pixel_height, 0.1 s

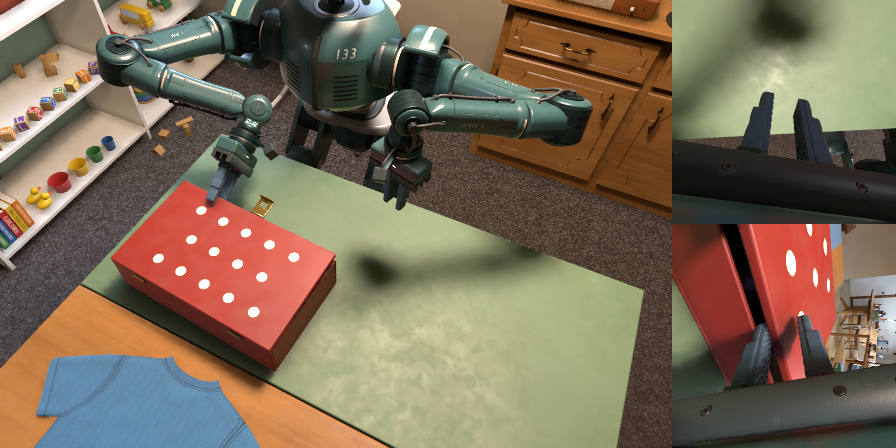R -266 833 713, -41 47 -78, -23 -88 -41, 27. L 107 775 657, -3 100 -6, -72 2 70, 21. Base. Camera 946, -1 79 61, 100 1 0

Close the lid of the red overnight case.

R217194116501500500501 L394198171 B500500500
